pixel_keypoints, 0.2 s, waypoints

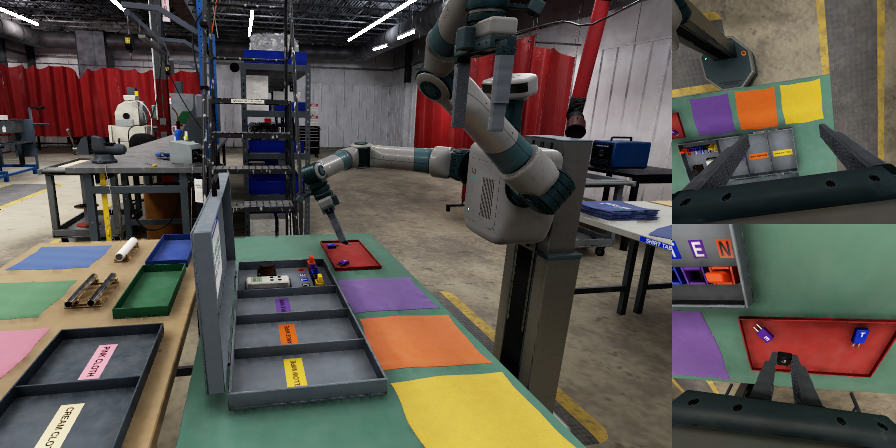R 21 50 1642, 39 89 21, -4 -22 98, 24. L 252 -183 800, -2 97 25, 19 25 -95, 128. Base. Camera 537, 2 -97 -24

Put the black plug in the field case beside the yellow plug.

R496470477504519480503517474 L644243500659350500619346500 B500500500
